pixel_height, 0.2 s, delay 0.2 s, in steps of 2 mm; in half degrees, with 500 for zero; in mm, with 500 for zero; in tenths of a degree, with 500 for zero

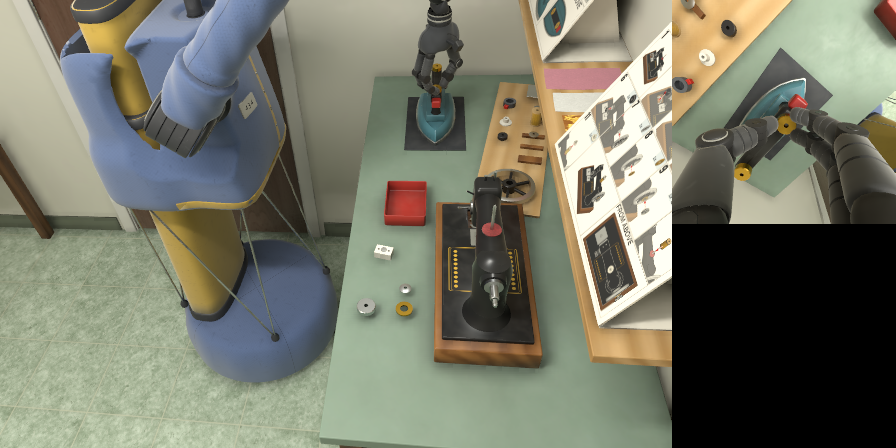R 194 864 1385, 1 100 0, -88 0 -47, 15, tips 0 -19 175, 15 17 177, -15 19 177. Base. Camera 1801, -7 70 71, 100 9 0

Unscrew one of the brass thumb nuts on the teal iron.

R436083469500401500485t500517493i500490497m500486495 B500500500
